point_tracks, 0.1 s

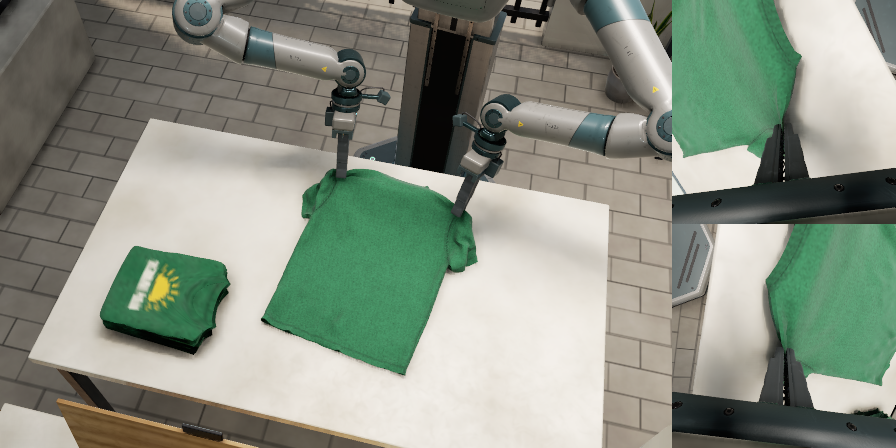R 13 -126 1679, -6 83 55, -10 54 -83, 3. L 284 -34 1622, -24 76 60, 55 -40 73, 3. Base. Camera 1405, 0 -55 -84
0: (343.6, 124.9, 1.613)
1: (341.0, 168.1, 1.689)
2: (340.1, 172.7, 1.670)
10: (476.6, 166.4, 1.550)
11: (459.8, 206.5, 1.630)
12: (455.6, 210.3, 1.613)
base: (0.000, 0.000, 0.000)

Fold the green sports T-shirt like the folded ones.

0: (342.9, 130.5, 1.634)
1: (341.0, 171.0, 1.716)
2: (340.5, 175.6, 1.699)
10: (474.6, 171.7, 1.567)
11: (459.5, 209.1, 1.653)
12: (455.3, 212.9, 1.639)
